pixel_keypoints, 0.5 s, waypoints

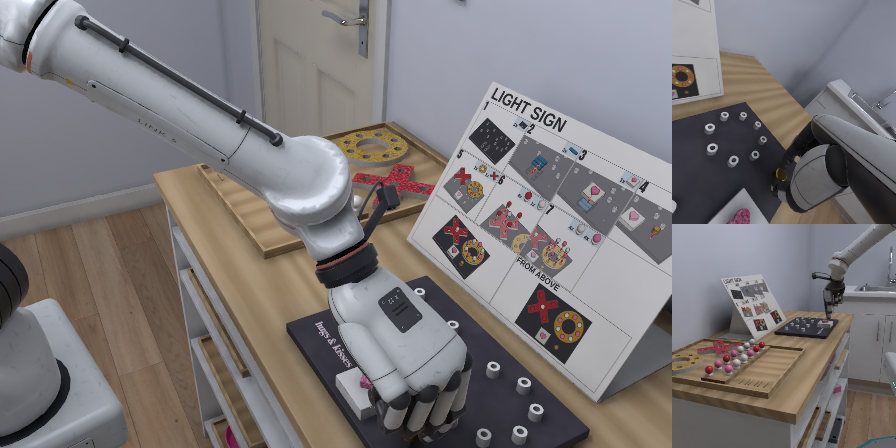R 86 219 722, 0 84 55, 74 37 -57, 7, tips 22 46 176, 22 86 178, 9 64 89, -14 60 80, -31 60 72. Base. Camera 639, 0 -84 -54

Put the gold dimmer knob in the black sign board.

R582679503568789500582803505t501508498i501492498m500500500r500500500l501500500 B501500500
